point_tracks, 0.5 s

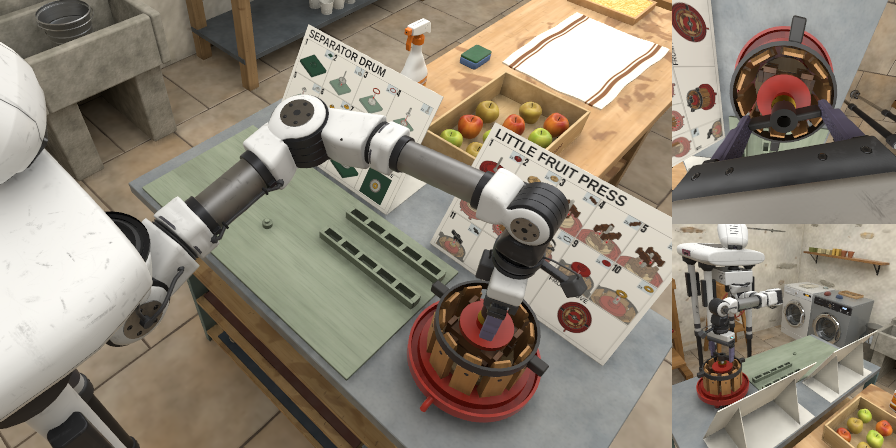R 254 134 846, -1 66 75, -38 69 -61, 92. Base. Camera 931, 2 -66 -75
0: (513.2, 261.4, 0.756)
1: (499.7, 280.1, 0.880)
2: (485.8, 334.9, 0.812)
base: (0.000, 0.000, 0.000)

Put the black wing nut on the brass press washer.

0: (512.5, 261.3, 0.756)
1: (520.3, 298.0, 0.857)
2: (464.3, 314.5, 0.836)
